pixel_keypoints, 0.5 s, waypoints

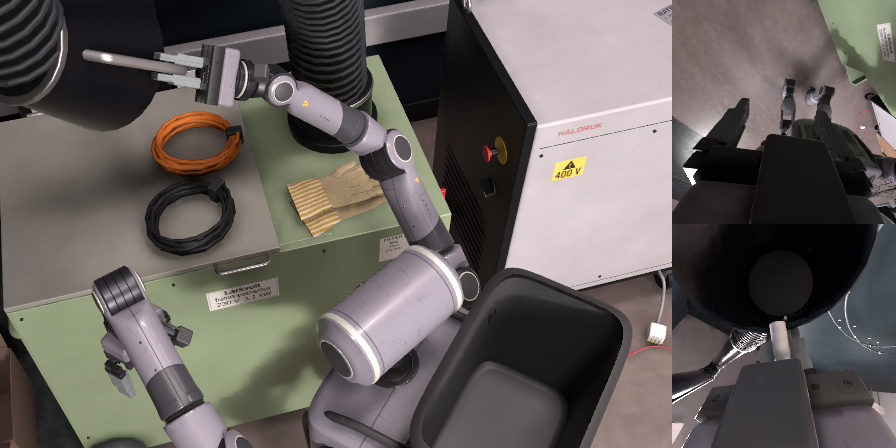R -275 -249 1373, -82 -5 -57, -16 98 14, 20. L -308 228 1405, 2 62 78, 50 -68 53, 94. Camera 2416, -2 -62 -78

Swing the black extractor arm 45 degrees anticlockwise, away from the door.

R433290492370273488369292486 L296649500
